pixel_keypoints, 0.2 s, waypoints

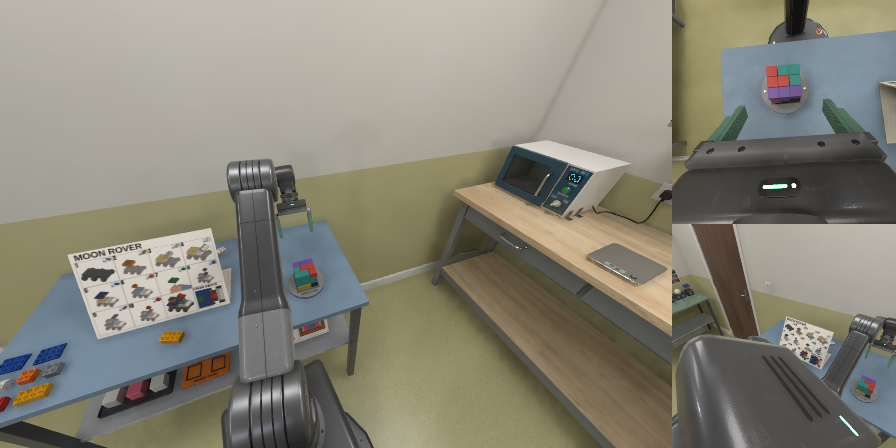R -156 30 888, 18 98 8, -94 20 -27, 110. Base. Camera 777, 0 -80 -61

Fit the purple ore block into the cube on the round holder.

done
